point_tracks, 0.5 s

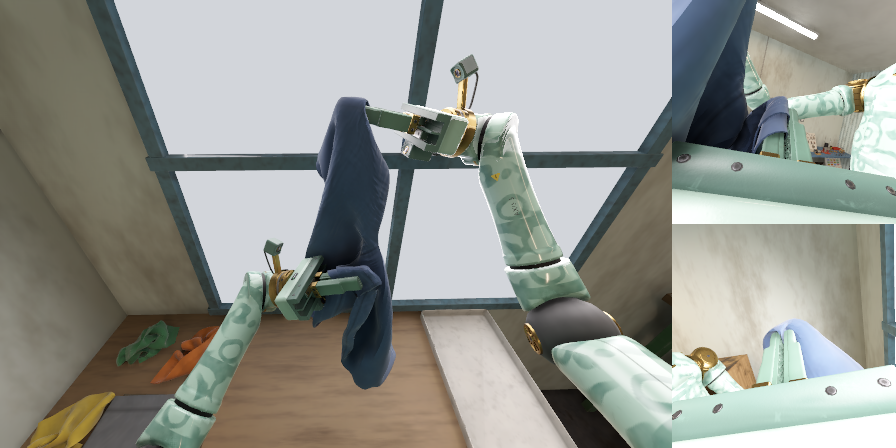R 39 -149 338, -96 -9 -25, -17 -52 84, 3. L 29 90 394, 86 -21 -47, -31 50 -81, 3. Base. Head 0 32. Camera 1676, 0 -85 -53
0: (439.5, 129.3, 0.368)
1: (365.7, 114.4, 0.328)
2: (361.3, 111.9, 0.347)
10: (294.0, 286.4, 0.450)
11: (351.4, 284.8, 0.385)
12: (355.2, 274.7, 0.404)
base: (0.000, 0.000, 0.000)
head: (0.000, 0.558)

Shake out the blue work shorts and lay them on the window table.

0: (439.5, 129.2, 0.368)
1: (365.5, 113.9, 0.329)
2: (361.5, 111.7, 0.346)
10: (294.1, 286.3, 0.450)
11: (351.7, 283.9, 0.386)
12: (355.0, 275.2, 0.402)
